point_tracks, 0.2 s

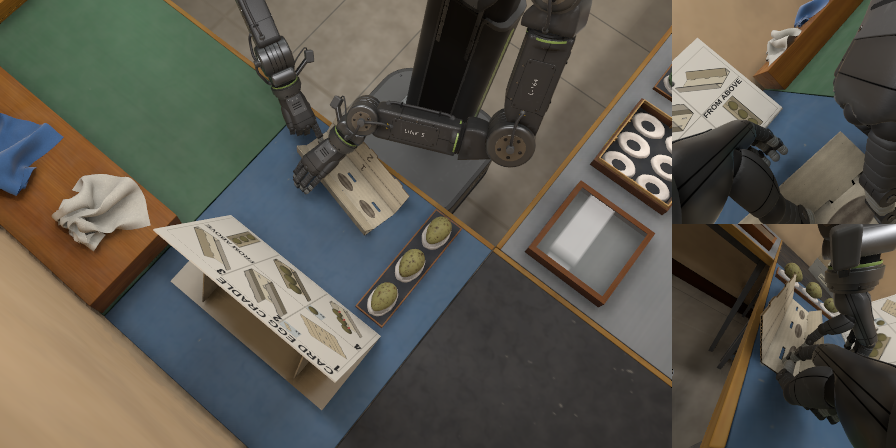R -68 -218 1558, 1 33 94, 49 82 -30, 0, tips 28 66 79, 25 92 102, 5 34 54, -8 32 49, -18 31 46. L -53 -112 1505, -15 41 90, 81 -48 35, 63, tips 13 0 104, 18 -75 105, 3 -75 105, -11 -75 102, -23 -79 90. Base. Camera 1419, 1 -31 -95
0: (302.3, 101.6, 1.445)
1: (303.3, 124.5, 1.561)
2: (307.4, 131.3, 1.555)
3: (0.028, 0.066, 0.079)
4: (0.025, 0.092, 0.102)
5: (0.005, 0.034, 0.054)
6: (-0.008, 0.032, 0.049)
7: (-0.018, 0.031, 0.046)
10: (317.8, 144.7, 1.396)
11: (326.0, 164.0, 1.519)
12: (295.5, 180.9, 1.490)
13: (0.013, 0.000, 0.104)
14: (0.018, -0.075, 0.105)
15: (0.003, -0.075, 0.105)
16: (-0.011, -0.075, 0.102)
17: (-0.023, -0.079, 0.090)
base: (0.000, 0.000, 0.000)

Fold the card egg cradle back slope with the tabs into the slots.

0: (302.7, 103.2, 1.450)
1: (302.9, 124.9, 1.567)
2: (307.0, 131.8, 1.561)
4: (0.023, 0.084, 0.104)
5: (0.005, 0.033, 0.054)
7: (-0.018, 0.032, 0.045)
10: (317.8, 144.3, 1.395)
11: (325.6, 163.9, 1.517)
12: (296.0, 180.2, 1.489)
13: (0.013, -0.003, 0.104)
15: (0.003, -0.076, 0.105)
17: (-0.023, -0.078, 0.091)
